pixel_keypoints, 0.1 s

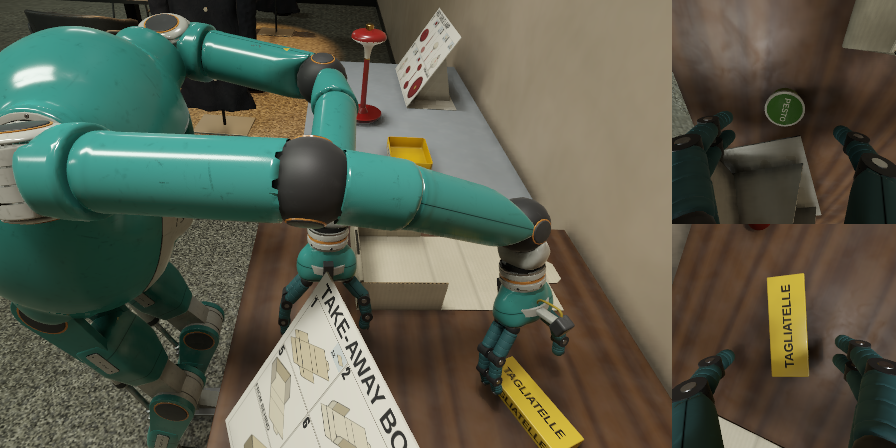R 288 212 659, 20 90 39, -91 31 -27, 111, tips 0 -65 146, 12 64 147, -12 63 147. L -18 159 706, -4 89 45, 100 0 8, 111, tips 0 65 146, 12 -64 147, -12 -63 147. Base. Camera 637, 5 -78 -63

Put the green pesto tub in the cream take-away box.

R677627528710699522651744531t500507500i500489500m500489500 L489566528522656524453658526t500493500i500511500m500511500 B500500500
